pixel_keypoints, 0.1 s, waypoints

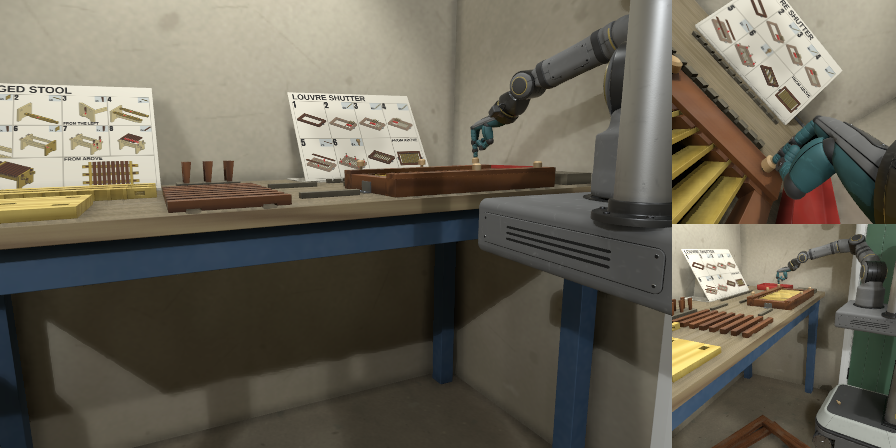R 374 -185 1171, -8 93 37, -41 -37 84, 0, tips 18 37 68, 14 42 105, 5 37 62. Base. Camera 893, -2 -99 -17

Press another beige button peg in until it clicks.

R648333502642404501637401501t500500500i501496499m500500501 B500500500
